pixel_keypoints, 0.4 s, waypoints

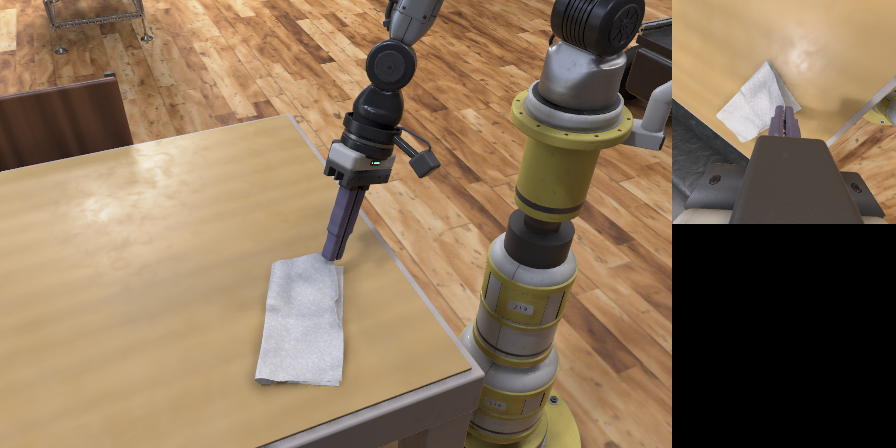R -3 32 766, -28 89 37, 66 -10 74, 1. Camera 1312, -1 -78 -62

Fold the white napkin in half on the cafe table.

R534421533499547525507546521
